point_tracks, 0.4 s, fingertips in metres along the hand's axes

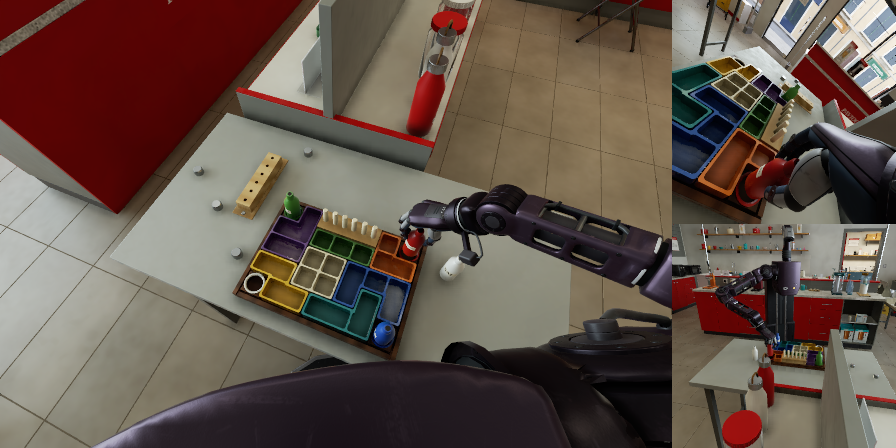R 169 28 653, 0 48 88, -85 -46 26, 29, tips 12 17 105, 20 58 105, 5 58 105, -9 36 47, -18 35 43. Base. Camera 699, 0 -48 -88
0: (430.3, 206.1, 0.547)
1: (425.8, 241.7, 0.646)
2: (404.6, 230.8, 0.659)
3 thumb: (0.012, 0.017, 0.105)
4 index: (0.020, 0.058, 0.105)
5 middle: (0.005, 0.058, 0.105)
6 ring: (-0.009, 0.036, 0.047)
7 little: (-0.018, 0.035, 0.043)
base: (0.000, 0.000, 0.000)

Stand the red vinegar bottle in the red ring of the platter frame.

0: (429.9, 208.0, 0.552)
1: (422.1, 241.1, 0.653)
2: (407.5, 233.5, 0.662)
3 thumb: (0.014, 0.042, 0.097)
4 index: (0.018, 0.045, 0.101)
5 middle: (0.005, 0.047, 0.101)
